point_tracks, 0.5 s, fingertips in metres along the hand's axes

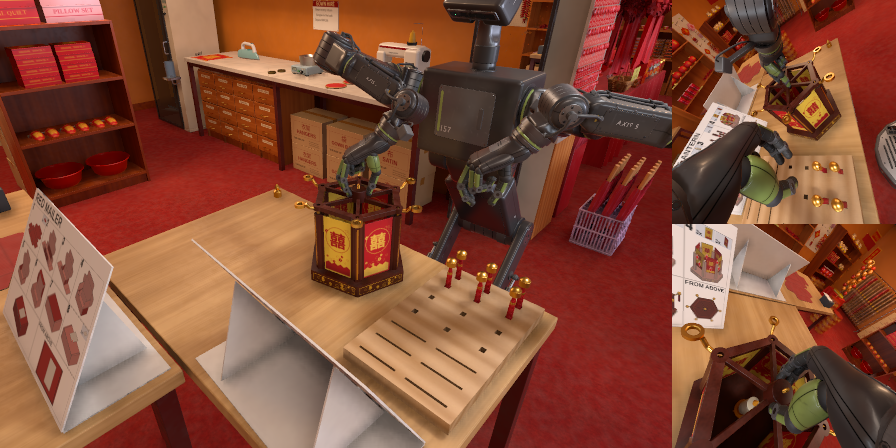R 54 -81 1003, -1 87 50, -100 -3 3, 29, tips 16 25 124, 23 69 125, 6 69 125, -10 43 56, -22 42 51. L 299 -52 865, 1 87 49, 97 10 -21, 24, tips 15 -27 124, 24 -67 125, 6 -66 126, -10 -40 66, -22 -39 60. Base. Camera 626, 0 -87 -50
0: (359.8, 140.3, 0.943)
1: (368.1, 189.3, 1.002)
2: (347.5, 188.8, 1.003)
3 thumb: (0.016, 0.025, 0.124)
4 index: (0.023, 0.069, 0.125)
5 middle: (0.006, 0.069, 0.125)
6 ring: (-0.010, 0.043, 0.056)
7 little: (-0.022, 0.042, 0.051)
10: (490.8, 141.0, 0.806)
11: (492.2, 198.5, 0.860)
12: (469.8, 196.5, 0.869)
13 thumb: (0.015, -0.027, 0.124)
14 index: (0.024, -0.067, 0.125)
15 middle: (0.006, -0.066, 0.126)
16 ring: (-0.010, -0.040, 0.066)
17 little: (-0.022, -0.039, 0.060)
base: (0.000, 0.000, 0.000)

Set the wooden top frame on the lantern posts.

0: (359.6, 144.9, 0.950)
1: (364.8, 193.3, 1.008)
2: (350.5, 193.0, 1.009)
3 thumb: (0.021, 0.062, 0.109)
4 index: (0.020, 0.047, 0.118)
5 middle: (0.005, 0.050, 0.118)
6 ring: (-0.010, 0.044, 0.055)
7 little: (-0.021, 0.041, 0.052)
10: (490.8, 141.0, 0.806)
11: (492.4, 198.5, 0.860)
12: (469.8, 196.5, 0.869)
16 ring: (-0.010, -0.040, 0.065)
17 little: (-0.021, -0.039, 0.060)
